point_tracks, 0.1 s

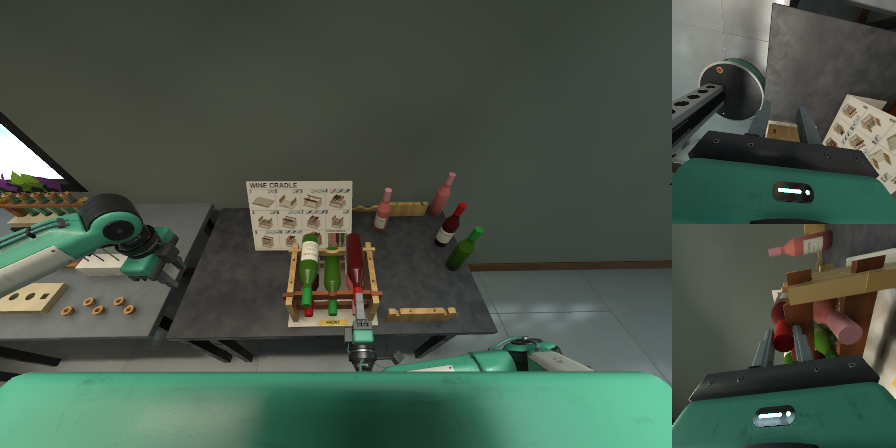R 66 219 646, 0 -77 63, 1 63 77, 27. L -398 125 559, 0 65 76, -2 -76 65, 38. Base. Head 0 49. Camera 827, 0 -65 -76
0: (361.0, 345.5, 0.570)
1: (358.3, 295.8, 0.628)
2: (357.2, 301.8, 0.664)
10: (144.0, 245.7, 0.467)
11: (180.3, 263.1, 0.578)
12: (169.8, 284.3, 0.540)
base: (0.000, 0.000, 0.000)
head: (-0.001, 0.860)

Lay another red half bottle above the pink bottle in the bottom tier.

0: (360.9, 345.5, 0.571)
1: (358.0, 297.5, 0.637)
2: (357.5, 300.0, 0.653)
10: (144.0, 245.8, 0.467)
11: (180.2, 263.2, 0.577)
12: (169.7, 284.4, 0.540)
head: (0.001, 0.862)
